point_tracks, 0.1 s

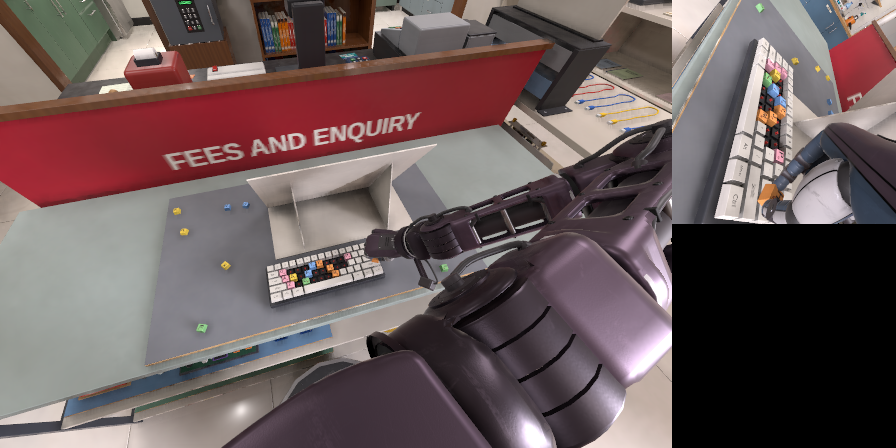R 98 82 602, 6 36 93, -98 -16 12, 3, tips 13 28 105, 13 52 106, 6 37 54, -8 35 49, -18 34 44. Base. Head -34 54. Camera 625, 0 -58 -81
0: (380.9, 242.6, 0.490)
1: (380.0, 257.4, 0.600)
2: (370.4, 255.7, 0.603)
3: (0.013, 0.028, 0.105)
4: (0.013, 0.052, 0.106)
5: (0.006, 0.037, 0.054)
6: (-0.008, 0.035, 0.049)
7: (-0.018, 0.034, 0.044)
base: (0.000, 0.000, 0.000)
head: (-0.586, 0.948)

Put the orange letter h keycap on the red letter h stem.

0: (371.6, 243.5, 0.488)
1: (369.9, 257.7, 0.600)
2: (361.6, 257.1, 0.601)
3: (0.014, 0.038, 0.102)
4: (0.014, 0.042, 0.103)
5: (0.006, 0.037, 0.055)
